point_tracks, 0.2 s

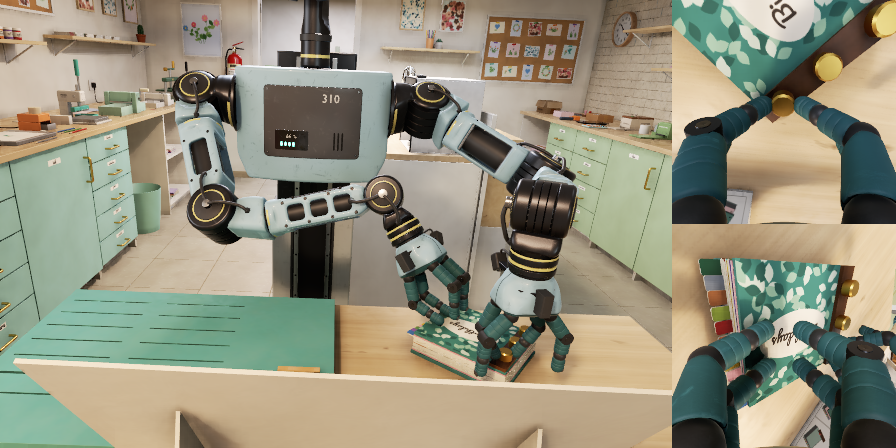R 189 144 764, 48 87 -10, 64 -43 -64, 14, tips 19 -15 131, 19 15 131, -19 15 131, -19 -15 131. L 250 187 646, -4 94 33, 99 -1 14, 16, tips 19 15 131, 19 -17 132, -19 -56 131, -19 56 131. Base. Camera 441, 4 -94 -33
0: (412.8, 246.3, 0.777)
1: (440.7, 312.5, 0.775)
2: (457.0, 306.2, 0.753)
3: (0.019, -0.015, 0.131)
4: (0.019, 0.015, 0.131)
5: (-0.019, 0.015, 0.131)
6: (-0.019, -0.015, 0.131)
10: (527.5, 279.4, 0.606)
11: (524.0, 355.5, 0.649)
12: (500.4, 356.8, 0.644)
13: (0.019, 0.015, 0.131)
14: (0.019, -0.017, 0.132)
15: (-0.019, -0.056, 0.131)
16: (-0.019, 0.056, 0.131)
base: (0.000, 0.000, 0.000)

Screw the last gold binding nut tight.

0: (412.6, 252.6, 0.778)
1: (436.8, 320.1, 0.781)
2: (459.3, 311.9, 0.751)
3: (0.019, -0.029, 0.134)
5: (-0.019, 0.014, 0.131)
6: (-0.019, -0.036, 0.134)
10: (521.1, 279.7, 0.606)
11: (514.2, 358.1, 0.644)
12: (498.5, 354.8, 0.649)
13: (0.019, 0.012, 0.130)
14: (0.019, -0.010, 0.130)
